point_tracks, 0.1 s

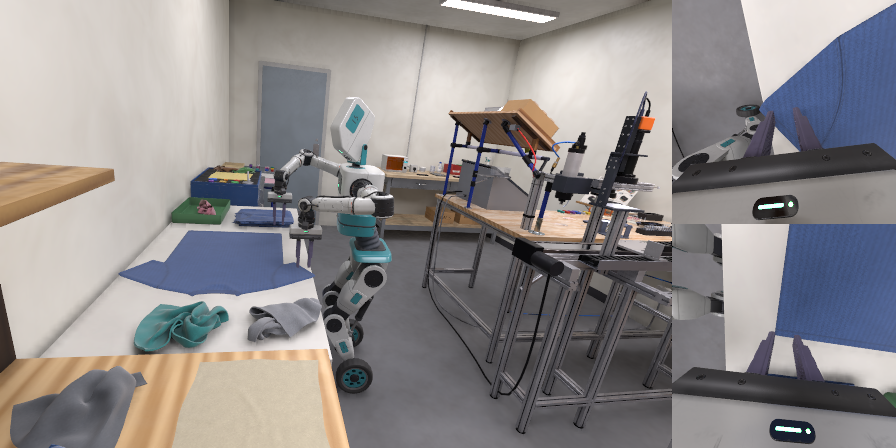R -317 -10 1869, -9 95 30, -98 -4 -20, 34. L -137 168 1418, -9 95 29, -98 -4 -19, 34. Base. Camera 1455, 9 -95 -29
0: (278.7, 200.2, 1.833)
1: (282.6, 221.5, 1.874)
2: (272.8, 221.1, 1.863)
10: (304.3, 236.0, 1.384)
11: (295.9, 262.9, 1.413)
12: (308.8, 263.1, 1.423)
base: (0.000, 0.000, 0.000)

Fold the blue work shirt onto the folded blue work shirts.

0: (278.3, 207.4, 1.844)
1: (282.3, 228.3, 1.884)
2: (272.5, 228.0, 1.874)
10: (304.1, 241.3, 1.390)
11: (295.8, 267.9, 1.419)
12: (308.7, 268.1, 1.430)
